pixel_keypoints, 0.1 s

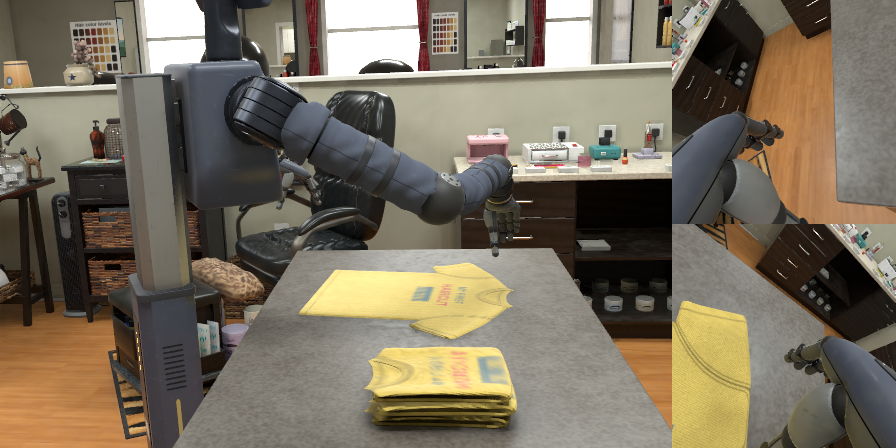R 379 48 1690, 12 96 24, 28 -26 92, 96, tips 15 -12 123, 21 106 124, 4 106 125, -13 107 122, -28 104 102. L -106 -59 2061, 4 97 23, -92 12 -36, 96, tips 15 12 123, 21 -106 124, 4 -106 125, -13 -107 122, -28 -104 102. Base. Camera 543, -4 -97 -23

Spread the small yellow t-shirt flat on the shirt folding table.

R658458497655543496660524496t500500500i500500500m500500500r500500500l500500500 L460406500 B500500500
